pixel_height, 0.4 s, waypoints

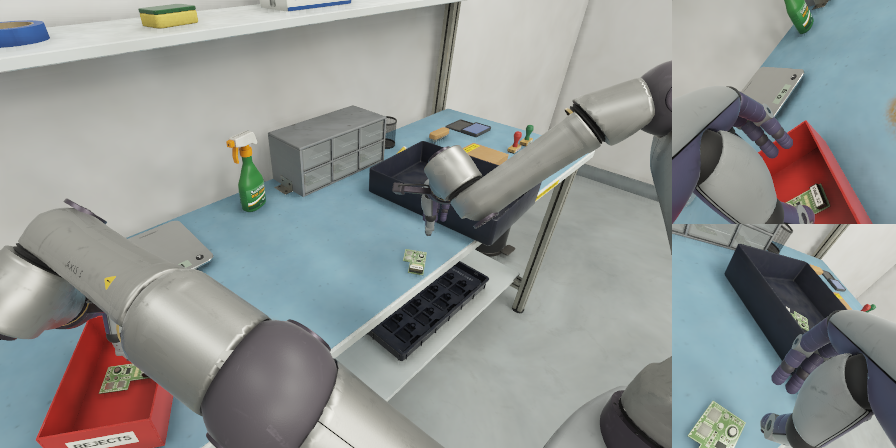R 206 518 731, 2 99 11, 22 -11 97, 30, tips 16 28 137, 25 74 138, 5 75 138, -14 76 134. L -322 486 403, -1 100 5, 20 5 -98, 61, tips 17 -13 137, 26 -90 138, 6 -90 138, -15 -91 134. Camera 616, -1 58 82, 100 1 0

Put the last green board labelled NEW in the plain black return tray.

R424245080501507499499t500500499i500500500m500500500r500500500 L142320176500500500502t500501500i500499500m500499500r500499500
